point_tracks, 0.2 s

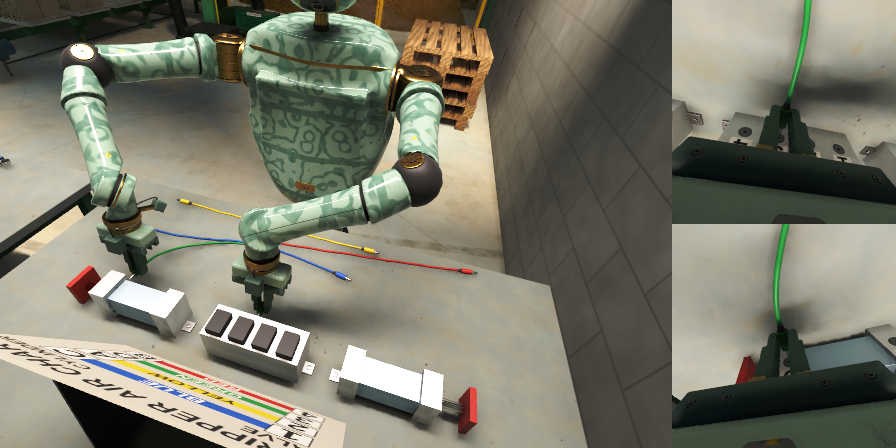R -463 103 776, -11 82 57, 96 24 -17, 13. L -161 178 725, -12 81 57, 96 24 -16, 13. Base. Camera 1532, 7 -73 -68
0: (124.4, 225.2, 0.708)
1: (131.3, 264.9, 0.778)
2: (143.2, 268.6, 0.773)
10: (261.0, 263.6, 0.657)
11: (268.5, 306.5, 0.723)
12: (254.8, 302.3, 0.728)
base: (0.000, 0.000, 0.000)

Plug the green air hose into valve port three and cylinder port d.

0: (120.8, 227.4, 0.702)
1: (130.4, 268.0, 0.771)
2: (137.8, 270.3, 0.768)
10: (259.6, 267.4, 0.651)
11: (264.6, 309.5, 0.717)
12: (256.1, 306.9, 0.720)
